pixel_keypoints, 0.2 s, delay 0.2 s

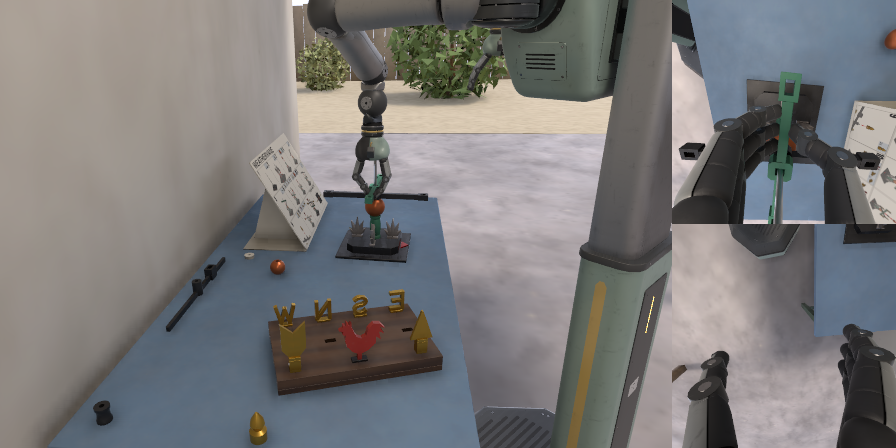R 492 -431 1561, 3 93 36, -99 -3 15, 126, tips 0 -75 145, 23 74 147, 0 74 147, -23 74 147. L 99 -92 1376, 2 96 28, -98 -4 19, 6, tips 0 13 144, 23 -10 147, 0 -11 146, -23 -11 147. Base. Camera 609, -2 -93 -36

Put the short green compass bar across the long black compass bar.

R661229500 L535381502532447499539448500t500478489i500513494m500512495r500514494 B500500500
